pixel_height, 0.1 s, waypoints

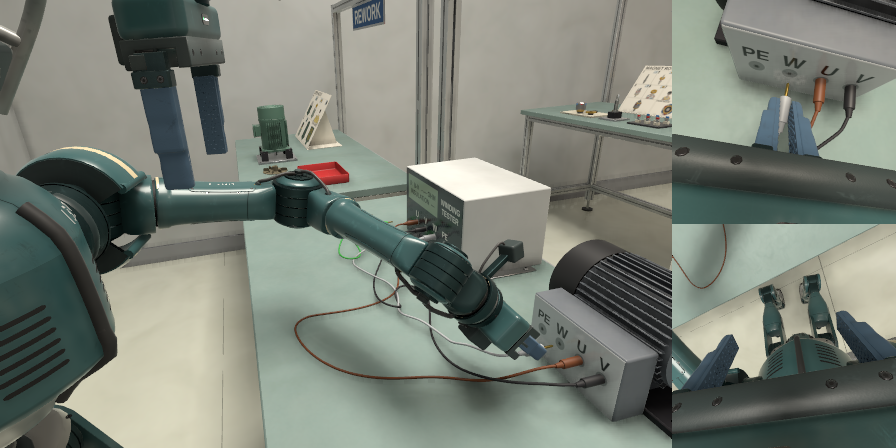R -126 77 370, 0 100 0, 3 0 -100, 110. L 255 410 501, 68 71 17, 23 1 -97, 11. Base. Camera 469, -2 38 93, 100 6 0

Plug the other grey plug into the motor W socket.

R198154392 L534343059500499501489 B500500500
